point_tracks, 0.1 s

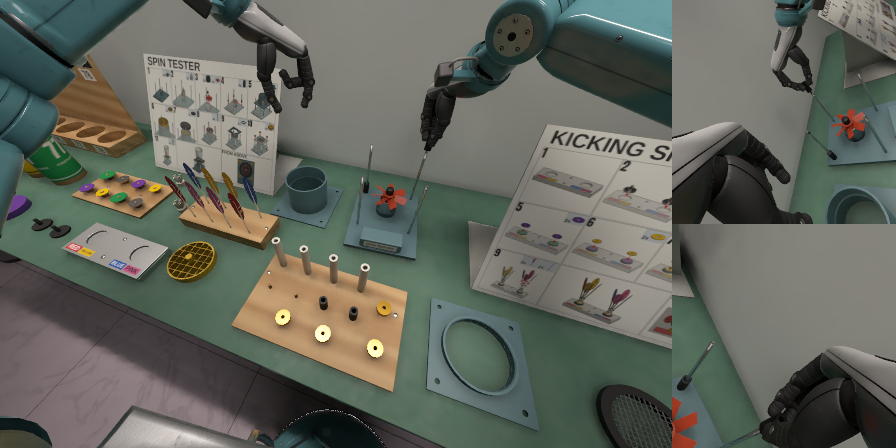R 195 -179 462, 2 65 76, -10 -76 65, 6, tips 15 35 125, 21 56 125, 4 57 125. L -84 -227 419, 0 65 76, -91 31 -27, 22, tips 15 -21 125, 15 -73 126, 7 -44 74. Base. Head 12 49. Camera 421, 0 -65 -76
0: (451.6, 67.6, 0.371)
1: (431.9, 139.3, 0.454)
2: (427.3, 132.9, 0.470)
3: (0.015, 0.035, 0.125)
4: (0.021, 0.056, 0.125)
5: (0.004, 0.057, 0.125)
10: (277.7, 14.5, 0.328)
11: (278.9, 103.5, 0.413)
12: (300.7, 99.8, 0.425)
13: (0.015, -0.021, 0.125)
14: (0.015, -0.073, 0.126)
15: (0.007, -0.044, 0.074)
base: (0.000, 0.000, 0.000)
head: (0.207, 0.858)

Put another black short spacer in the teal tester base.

0: (449.7, 69.8, 0.373)
1: (430.5, 139.9, 0.458)
2: (426.9, 135.0, 0.471)
3: (0.015, 0.043, 0.122)
4: (0.021, 0.052, 0.124)
5: (0.004, 0.052, 0.123)
14: (0.015, -0.073, 0.125)
